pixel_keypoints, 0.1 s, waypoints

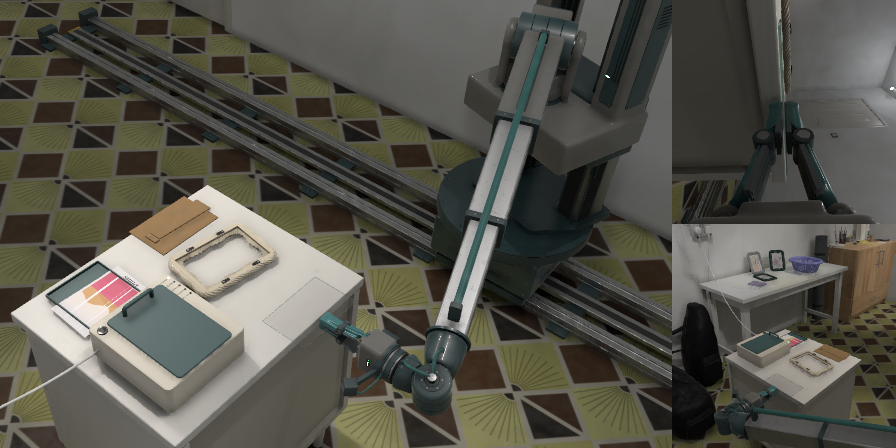R -13 182 1490, -78 -45 44, 5 -75 -66, 1. Base. Camera 1128, 5 -75 -66

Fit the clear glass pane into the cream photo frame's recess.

R544695498492649497492641500 B500499500
